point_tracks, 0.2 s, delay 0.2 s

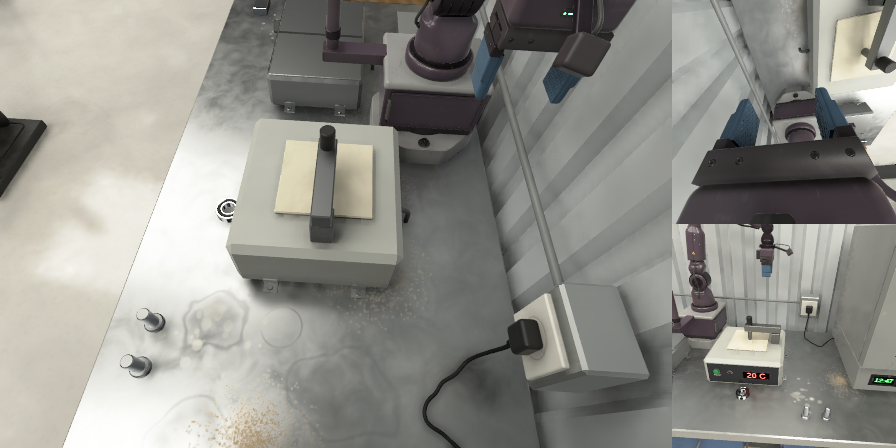R 198 -155 394, -3 52 85, -100 -6 1, 70. Camera 620, 3 -52 -85
0: (586.4, -48.3, 0.292)
1: (559.5, 82.6, 0.394)
2: (476.3, 77.4, 0.395)

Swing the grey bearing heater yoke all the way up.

0: (457.9, -13.1, 0.335)
1: (463.6, 96.7, 0.437)
2: (388.7, 92.0, 0.438)
